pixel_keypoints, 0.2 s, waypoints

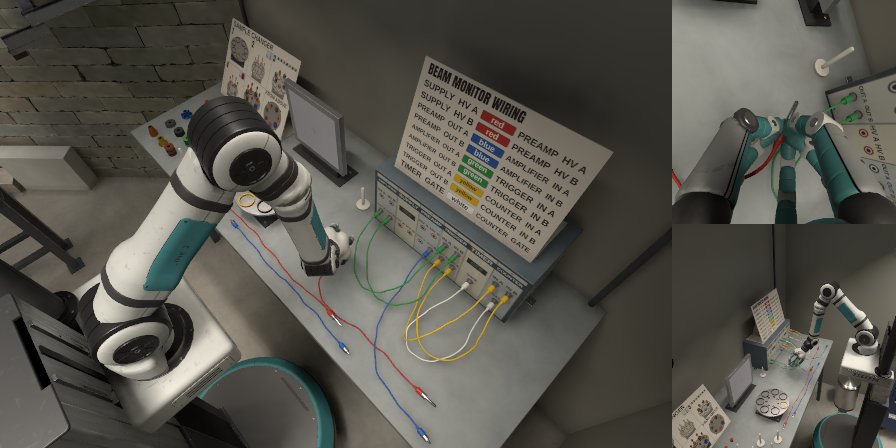R 3 48 1126, 15 -12 98, 93 34 -10, 9, tips 0 -12 144, 8 -4 142, 5 8 142, -4 15 145, -11 -8 144. Base. Camera 1064, -7 -56 -82

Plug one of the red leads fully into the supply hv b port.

R503537499510523497517529496t500505497i493503496m497495496r504486493l510508493 B500500500
